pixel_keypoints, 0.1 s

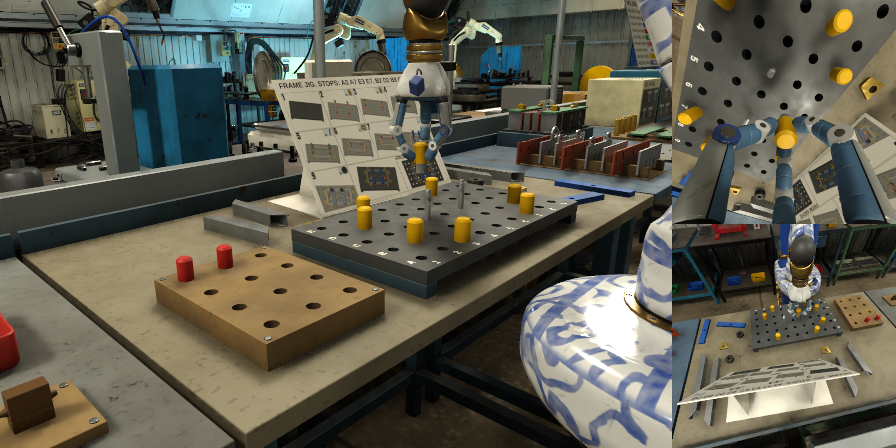R 149 -125 917, 2 96 29, -70 -19 69, 17, tips 0 -16 146, 16 10 146, -13 7 145. Base. Camera 298, -2 -96 -29

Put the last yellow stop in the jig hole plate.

R602283538605387543595385532t500520489i473483481m523489485
